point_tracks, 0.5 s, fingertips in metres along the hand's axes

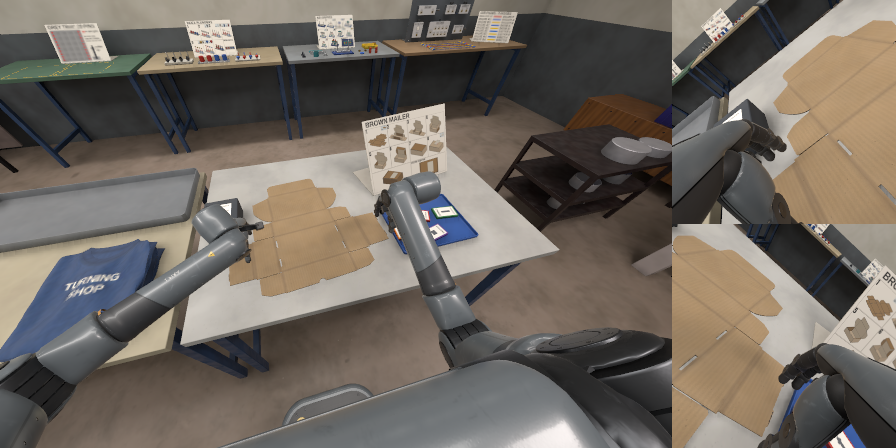R 166 -12 749, 4 72 69, -30 -65 69, 70, tips 17 7 125, 28 91 126, 6 96 125, -17 96 121. L -285 66 713, 3 72 70, 33 65 -68, 96, tips 17 11 122, 29 -104 124, 6 -104 125, -18 -105 121. Base. Head -14 49. Camera 1459, 0 -66 -75
0: (389.5, 190.0, 0.666)
1: (391.2, 228.5, 0.717)
2: (378.9, 211.2, 0.780)
3 thumb: (0.017, 0.007, 0.125)
4 index: (0.028, 0.091, 0.126)
5 middle: (0.006, 0.096, 0.125)
6 ring: (-0.017, 0.096, 0.121)
10: (232.5, 215.9, 0.629)
11: (246.7, 257.6, 0.673)
12: (244.6, 231.4, 0.753)
13 thumb: (0.017, 0.011, 0.122)
14 index: (0.029, -0.104, 0.124)
15 middle: (0.006, -0.104, 0.125)
16 ring: (-0.018, -0.105, 0.121)
base: (0.000, 0.000, 0.000)
head: (-0.251, 0.852)

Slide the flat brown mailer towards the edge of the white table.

0: (363.7, 179.9, 0.759)
1: (368.7, 216.0, 0.802)
2: (357.1, 200.3, 0.876)
3 thumb: (0.017, -0.003, 0.123)
4 index: (0.029, 0.097, 0.125)
5 middle: (0.006, 0.097, 0.125)
10: (228.9, 222.8, 0.647)
11: (243.1, 263.0, 0.690)
12: (241.3, 237.2, 0.770)
13 thumb: (0.017, 0.010, 0.122)
16 ring: (-0.018, -0.104, 0.121)
head: (-0.252, 0.852)
